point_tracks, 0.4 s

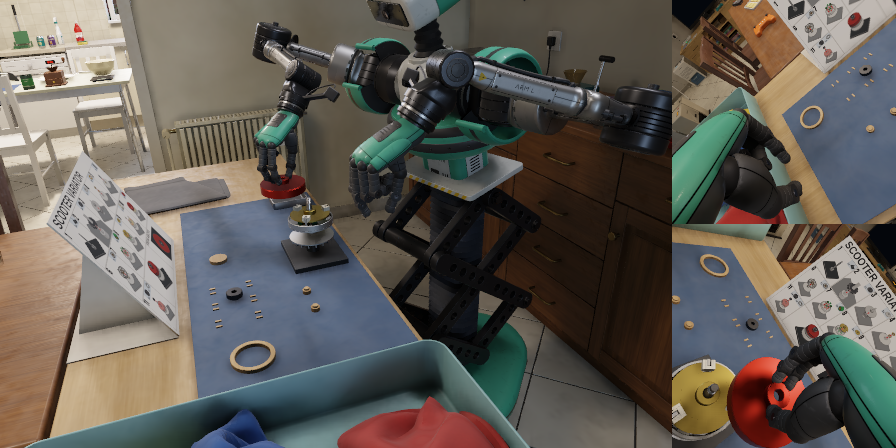R -118 -106 1127, 6 90 42, -67 35 -66, 22, tips 15 28 124, 24 65 125, 7 66 125, -10 42 56, -22 42 51. L 63 -26 779, 7 90 43, 97 -16 17, 12, tips 15 -28 124, 15 -65 126, 6 -44 74, -10 -40 66, -21 -39 60. Base. Camera 572, -6 -90 -43
0: (275.1, 120.9, 1.076)
1: (288.0, 172.2, 1.141)
2: (274.0, 177.7, 1.113)
3: (0.015, 0.028, 0.124)
4: (0.024, 0.065, 0.125)
5: (0.007, 0.066, 0.125)
6: (-0.010, 0.042, 0.056)
7: (-0.022, 0.042, 0.051)
10: (373.7, 128.1, 0.728)
11: (386.7, 204.0, 0.782)
12: (366.7, 207.2, 0.776)
13: (0.015, -0.028, 0.124)
14: (0.015, -0.065, 0.126)
15: (0.006, -0.044, 0.074)
16: (-0.010, -0.040, 0.066)
17: (-0.021, -0.039, 0.060)
base: (0.000, 0.000, 0.000)

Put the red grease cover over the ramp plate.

0: (290.3, 122.6, 1.059)
1: (301.2, 175.6, 1.117)
2: (292.2, 179.4, 1.099)
3: (0.016, 0.040, 0.121)
4: (0.023, 0.060, 0.124)
5: (0.006, 0.059, 0.123)
6: (-0.011, 0.042, 0.056)
7: (-0.021, 0.042, 0.051)
10: (373.9, 128.1, 0.727)
11: (386.7, 204.0, 0.781)
12: (366.9, 207.1, 0.776)
13: (0.015, -0.029, 0.125)
15: (0.006, -0.043, 0.074)
16: (-0.010, -0.041, 0.065)
